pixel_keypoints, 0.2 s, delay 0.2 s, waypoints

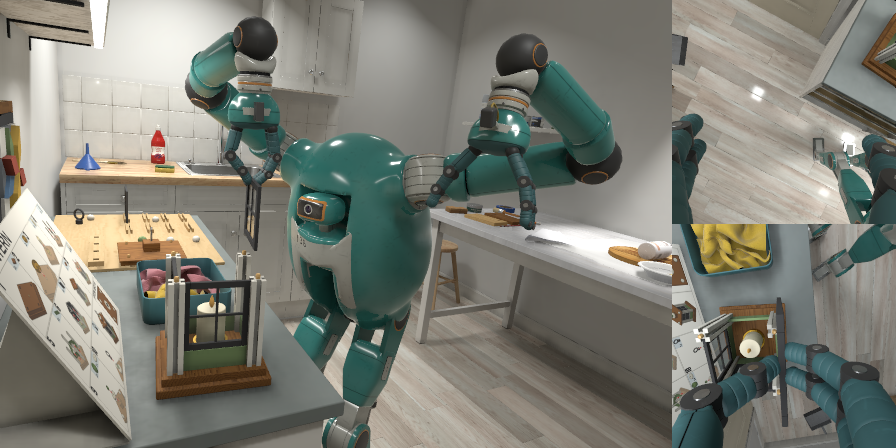R -150 -85 825, -6 97 25, 93 -3 36, 0, tips 0 -10 145, 12 7 146, -12 7 146. L 214 -25 684, -28 96 -1, -78 -22 58, 126, tips 0 75 145, 12 -74 147, -12 -74 147. Base. Camera 451, 10 -97 -23

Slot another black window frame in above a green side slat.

R417327501413429502421429500t500520490i500486493m500483491 L662361500596460501688490501 B509519501
